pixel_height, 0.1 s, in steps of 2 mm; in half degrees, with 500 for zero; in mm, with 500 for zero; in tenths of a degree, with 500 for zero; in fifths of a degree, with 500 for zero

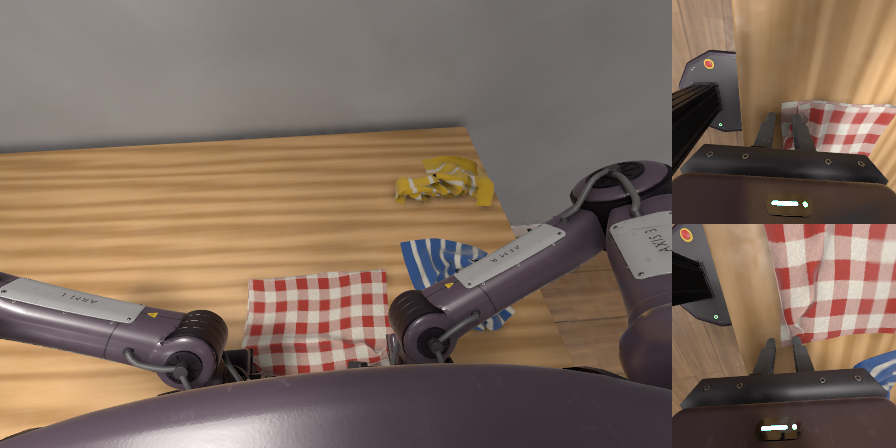R 117 668 100, -2 98 21, -8 -21 97, 24. L -166 667 71, -2 98 20, -8 -20 98, 24. Base. Head -6 57. Camera 1511, 0 84 54, 100 0 0

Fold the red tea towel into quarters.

R396370425496500500500 L247387425496500500500 B500500500
